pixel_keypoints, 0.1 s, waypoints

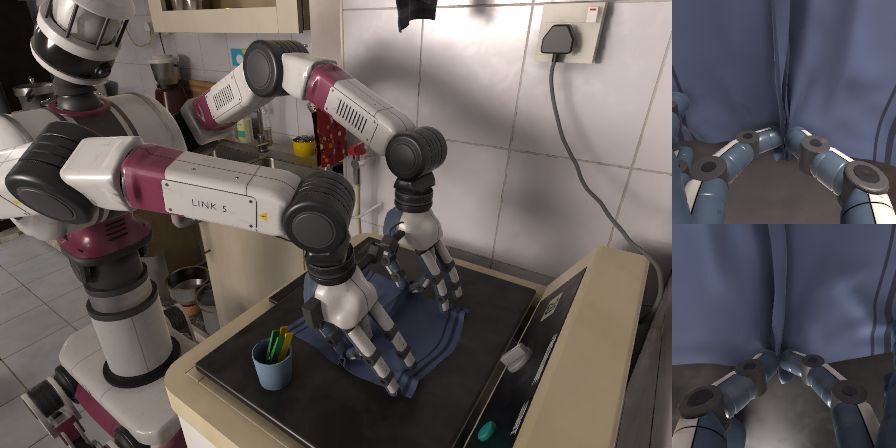R 17 176 600, 15 82 56, 80 24 -56, 0, tips 0 -13 146, 23 85 142, 0 4 147, -23 86 141. L 126 104 737, 2 91 42, -80 -24 56, 0, tips 0 10 144, 23 -77 145, 0 -8 146, -23 -80 144. Camera 459, -3 -89 -46

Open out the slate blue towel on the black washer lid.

R499566478506658481517667481t500527485i500497501m500462473r500495503 L578472479568566483578571483t500470480i500498500m500542466r500502501
